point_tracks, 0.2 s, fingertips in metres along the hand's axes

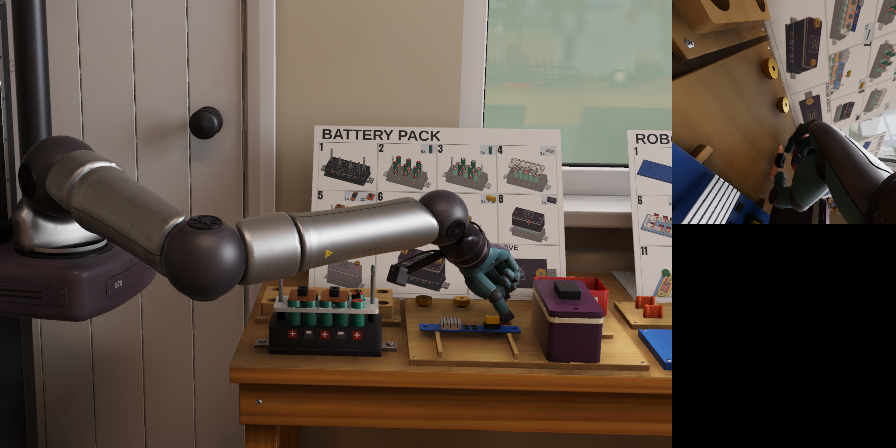R 262 138 1533, 60 79 14, 6 -22 97, 17, tips 17 23 107, 17 68 108, 6 43 74, -10 40 66, -21 39 60. Base. Camera 475, 1 -98 -22
0: (462.3, 252.2, 1.516)
1: (510.2, 318.3, 1.515)
2: (507.4, 310.8, 1.551)
3 thumb: (0.017, 0.023, 0.107)
4 index: (0.017, 0.068, 0.108)
5 middle: (0.006, 0.043, 0.074)
6 ring: (-0.010, 0.040, 0.066)
7 little: (-0.021, 0.039, 0.060)
base: (0.000, 0.000, 0.000)

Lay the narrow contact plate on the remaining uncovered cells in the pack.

0: (459.3, 256.6, 1.519)
1: (509.5, 320.5, 1.518)
2: (507.1, 313.3, 1.552)
3 thumb: (0.017, 0.024, 0.107)
4 index: (0.018, 0.067, 0.107)
5 middle: (0.007, 0.043, 0.074)
